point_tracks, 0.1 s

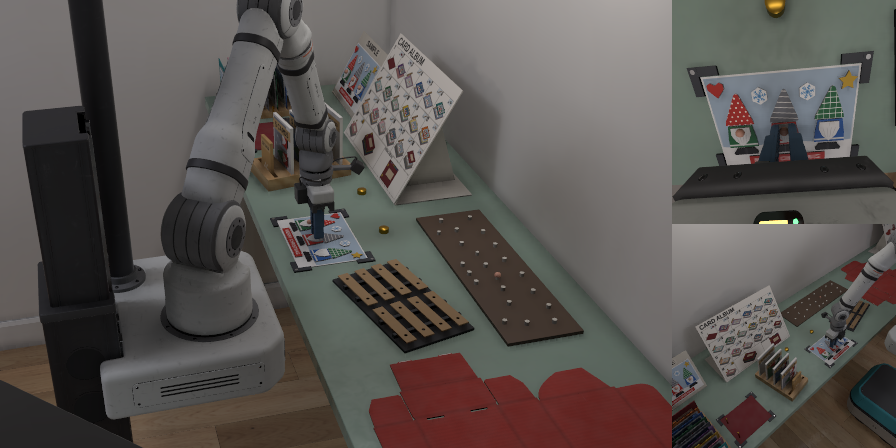R -40 14 2060, 0 87 49, 27 47 -84, 12. Base. Camera 1035, 0 -87 -48
0: (315.6, 179.4, 2.001)
1: (314.5, 226.0, 2.073)
2: (318.4, 233.1, 2.046)
base: (0.000, 0.000, 0.000)

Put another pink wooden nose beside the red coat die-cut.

0: (315.7, 180.7, 2.002)
1: (314.7, 227.4, 2.074)
2: (318.3, 234.1, 2.048)
